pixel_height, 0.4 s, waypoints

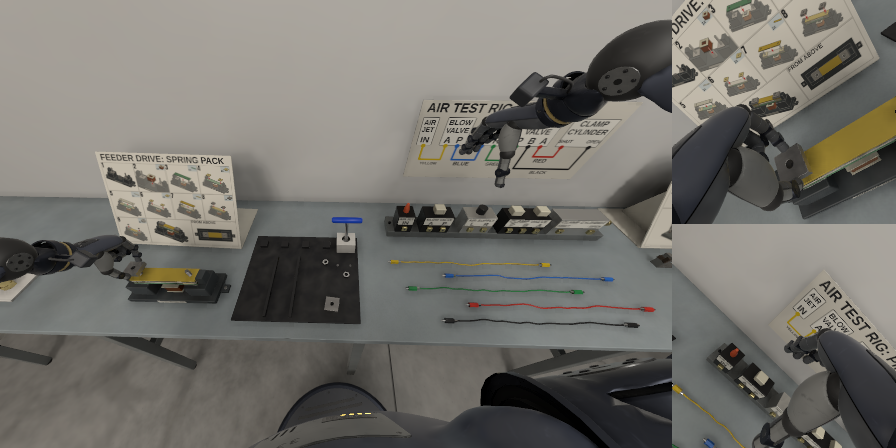R 301 263 399, 0 100 0, -18 0 98, 96, tips 15 -12 123, 21 106 124, 4 106 125, -13 107 122, -28 104 102. L -531 508 304, 1 100 0, -1 0 -100, 21, tips 15 -21 124, 15 -69 125, 6 -45 63, -10 -43 56, -22 -42 51. Base. Camera 621, 0 75 66, 100 0 0

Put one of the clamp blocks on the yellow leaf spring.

Rt500500500 L132267107500500500485t501485497i502515496m500500500r500500500l501500500 B500500500
